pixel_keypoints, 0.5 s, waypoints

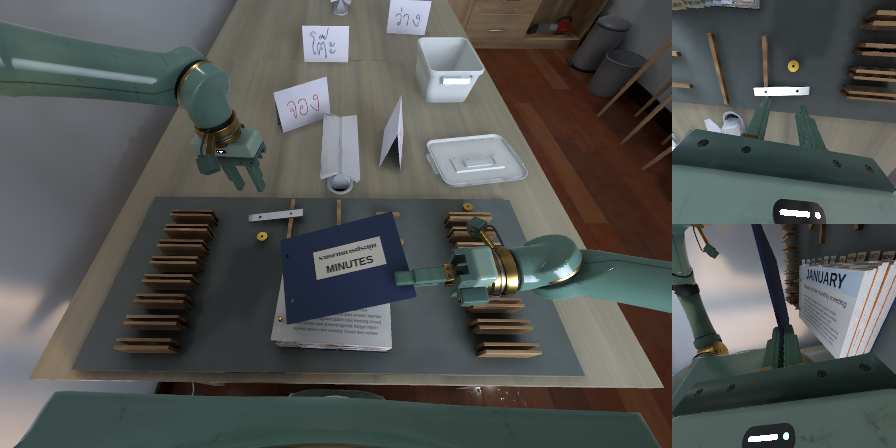R 106 87 437, -97 13 20, 23 41 88, 4. L -176 -81 563, 12 56 82, -97 -10 20, 36. Base. Head 2 56. Camera 1342, 0 -56 -83

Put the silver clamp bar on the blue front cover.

R649657534570634531569638519 L398376546412437547431451530 B500500500 E504499
